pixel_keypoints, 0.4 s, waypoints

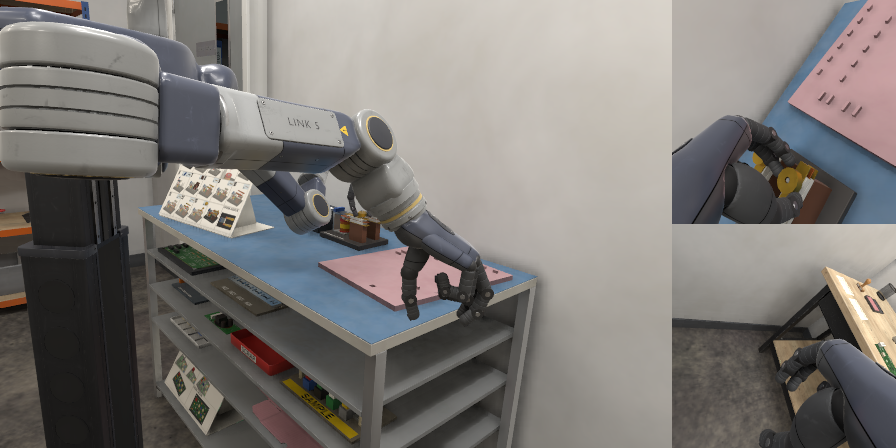R 133 112 600, -3 97 24, 100 4 -2, 49, tips 15 14 125, 24 79 126, 6 78 125, -10 40 66, -21 40 60. L 79 -35 1417, -2 97 25, -98 3 -20, 25, tips 14 -27 124, 24 -69 125, 6 -66 125, -10 -42 56, -22 -41 51. Base. Camera 428, 4 -97 -25

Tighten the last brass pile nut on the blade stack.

R611493500574626500630630499t500500500m500499500r500500500l499500499 L527423499522485485528479513t501504500i500497500m500494500r500501506l502502507 B500500500
